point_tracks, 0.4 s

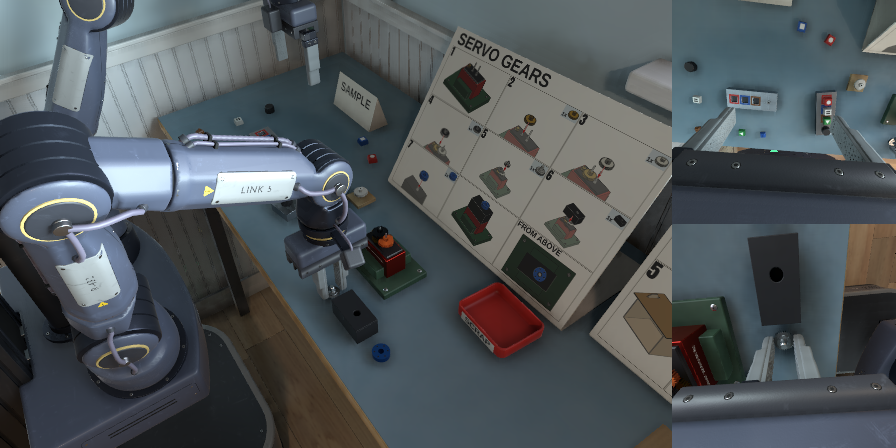R -7 95 831, 7 72 69, -85 41 -33, 22. L -71 -288 970, 8 72 69, 53 56 -64, 110. Base. Camera 662, -8 -72 -69
0: (323.8, 229.5, 0.748)
1: (342.0, 278.3, 0.838)
2: (319.0, 290.4, 0.825)
10: (286.6, -3.2, 0.888)
11: (313.9, 77.5, 0.929)
12: (279.5, 51.2, 1.012)
base: (0.000, 0.000, 0.000)

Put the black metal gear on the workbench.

0: (321.6, 218.9, 0.734)
1: (342.0, 269.1, 0.825)
2: (316.3, 282.4, 0.810)
10: (286.5, -3.2, 0.888)
11: (313.8, 77.5, 0.929)
12: (279.4, 51.2, 1.012)
